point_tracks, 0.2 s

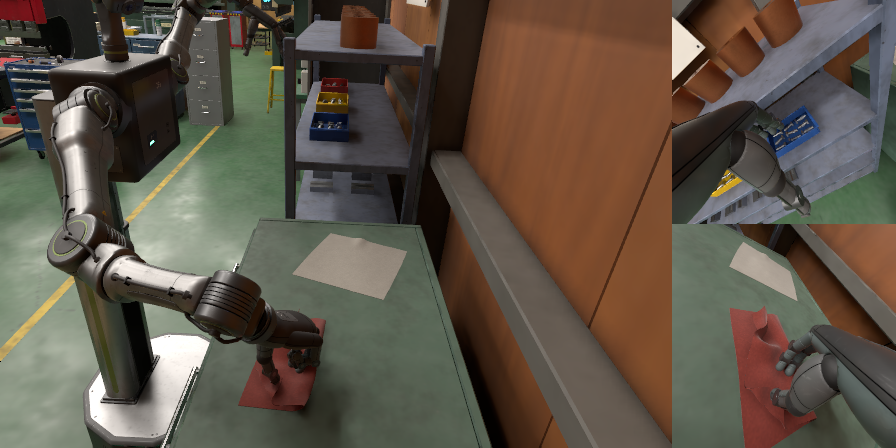R -91 263 796, -5 88 47, 72 -29 63, 29, tips 18 32 148, 28 78 149, 7 79 149, -12 48 79, -26 46 71. L -257 -621 1593, -5 88 47, -100 -5 0, 114, tips 18 13 147, 25 -124 148, 5 -125 149, -15 -125 145, -33 -123 122. Camera 1707, 5 -88 -47
0: (284.7, 316.3, 0.740)
1: (274.0, 375.0, 0.780)
2: (295.6, 361.5, 0.811)
3: (0.018, 0.032, 0.148)
4: (0.028, 0.078, 0.149)
5: (0.007, 0.079, 0.149)
6: (-0.012, 0.048, 0.079)
7: (-0.026, 0.046, 0.071)
10: (263.1, 15.6, 1.537)
11: (245.6, 51.1, 1.593)
12: (282.6, 53.0, 1.593)
13: (0.018, 0.013, 0.147)
14: (0.025, -0.124, 0.148)
15: (0.005, -0.125, 0.149)
16: (-0.015, -0.125, 0.145)
17: (-0.033, -0.123, 0.122)

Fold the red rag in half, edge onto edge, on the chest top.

0: (284.4, 318.0, 0.742)
1: (273.3, 376.8, 0.782)
2: (295.6, 362.7, 0.814)
3: (0.018, 0.031, 0.148)
4: (0.029, 0.080, 0.150)
5: (0.008, 0.079, 0.150)
7: (-0.025, 0.047, 0.071)
10: (263.1, 15.6, 1.537)
11: (245.7, 51.1, 1.593)
12: (282.6, 53.0, 1.594)
